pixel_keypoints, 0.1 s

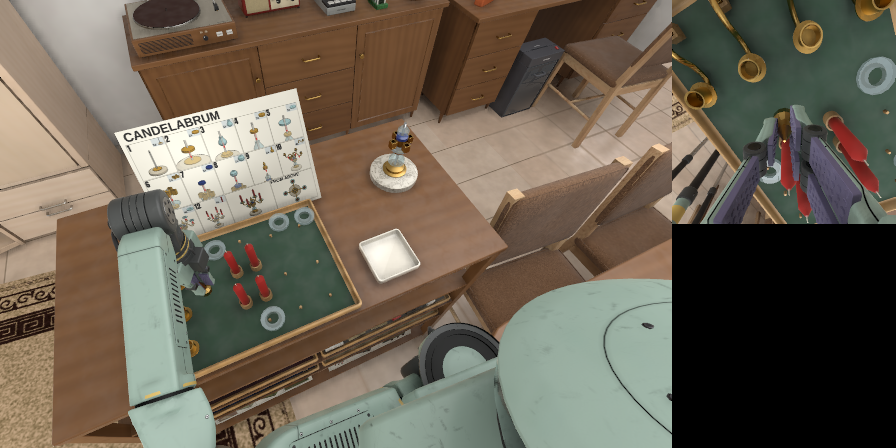R -280 124 680, -2 55 84, 6 -83 55, 11. Base. Camera 763, 2 -55 -83

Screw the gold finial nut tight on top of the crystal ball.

R353522481372575486375558482 B500500500
